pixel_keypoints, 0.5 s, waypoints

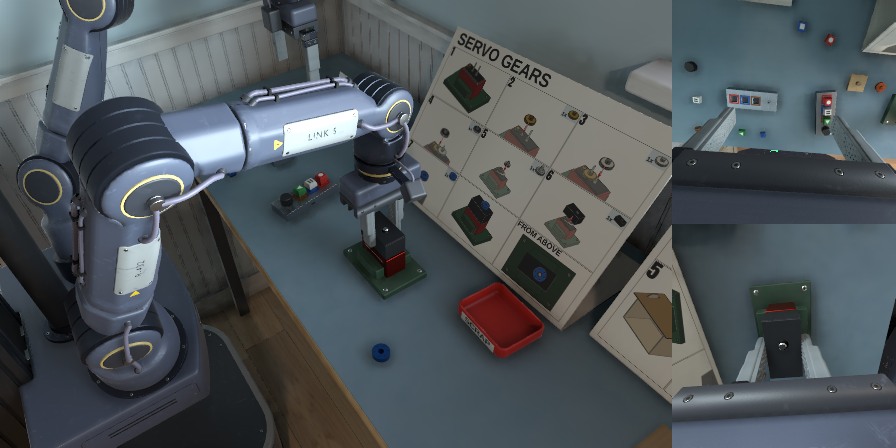R 71 12 828, 9 72 69, -85 41 -32, 36. L -71 -288 970, 8 72 69, 53 56 -64, 110. Base. Camera 662, -8 -72 -69

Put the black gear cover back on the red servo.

R543422505558504502533522506 L451162500478282500444243500
